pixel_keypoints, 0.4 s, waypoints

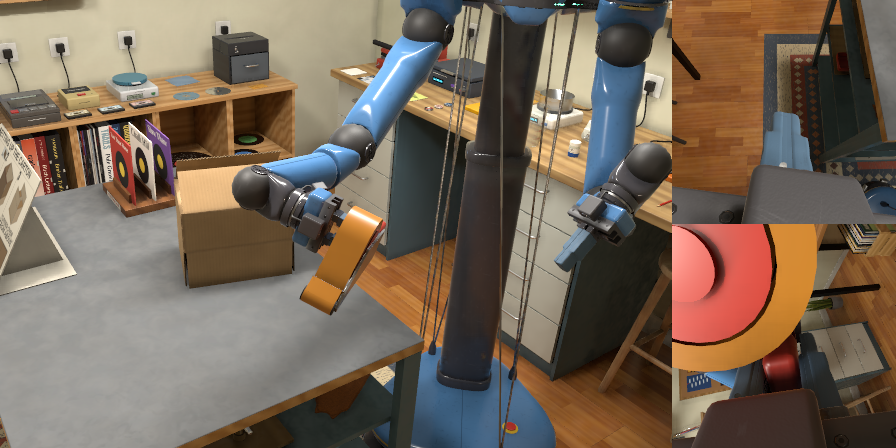R 54 36 1155, 88 44 -15, -36 85 39, 26. L 395 65 1182, -65 76 -2, -43 -35 84, 0. Base. Camera 931, 3 -88 -48

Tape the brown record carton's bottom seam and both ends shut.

R469484500533521504529537496 L772476499722550501730557501 B498499499
